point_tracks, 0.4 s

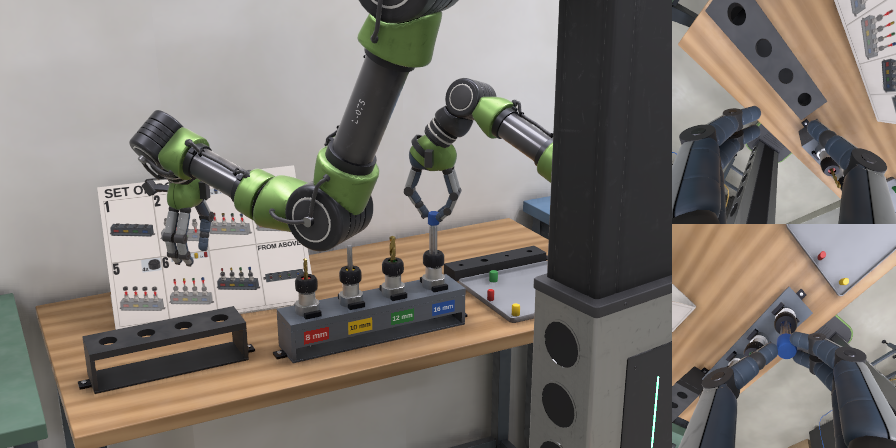R 188 -25 1873, 3 94 35, 96 8 -28, 14, tips 0 -15 145, 12 15 146, -12 17 147. L -256 46 1726, 3 94 35, 38 -34 86, 51, tips 0 35 146, 12 -33 146, -12 -33 147. Base. Camera 1690, -3 -94 -35
0: (432.0, 150.5, 1.831)
1: (423.0, 209.3, 1.878)
2: (440.0, 210.6, 1.868)
3: (0.000, -0.015, 0.145)
4: (0.012, 0.015, 0.146)
5: (-0.012, 0.017, 0.147)
10: (186.1, 185.3, 1.684)
11: (202.0, 241.8, 1.757)
12: (181.7, 256.1, 1.696)
13: (0.000, 0.035, 0.146)
14: (0.012, -0.033, 0.146)
15: (-0.012, -0.033, 0.147)
base: (0.000, 0.000, 0.000)

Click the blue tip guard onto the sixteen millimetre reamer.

0: (432.0, 155.9, 1.835)
1: (426.5, 214.7, 1.879)
2: (436.6, 215.5, 1.874)
3: (0.000, -0.006, 0.142)
4: (0.012, 0.009, 0.144)
5: (-0.012, 0.007, 0.144)
10: (186.1, 185.3, 1.684)
11: (202.1, 241.7, 1.757)
12: (181.6, 256.2, 1.695)
14: (0.012, -0.034, 0.146)
15: (-0.012, -0.034, 0.147)
